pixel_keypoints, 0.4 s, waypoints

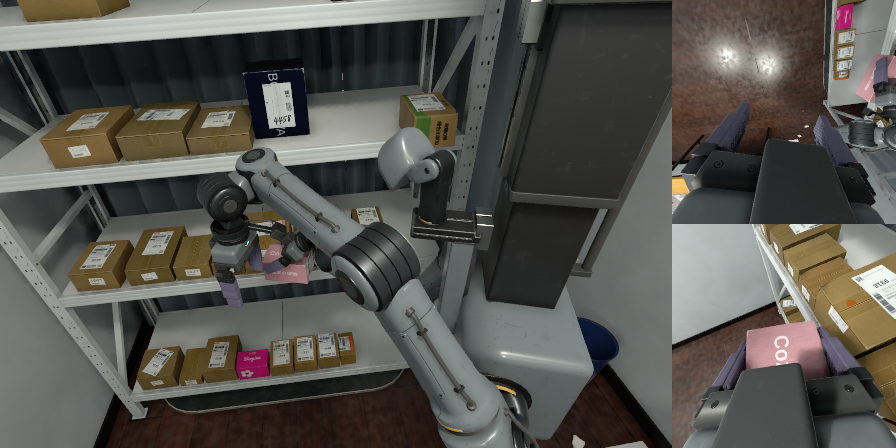R -197 107 1172, -77 42 48, 17 -60 78, 91. L -185 119 765, 5 80 60, 23 -59 77, 94. Base. Camera 1813, -5 -80 -60

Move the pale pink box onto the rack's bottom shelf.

R467564553437601555446567545 L408575585429605574408664582 B500500500
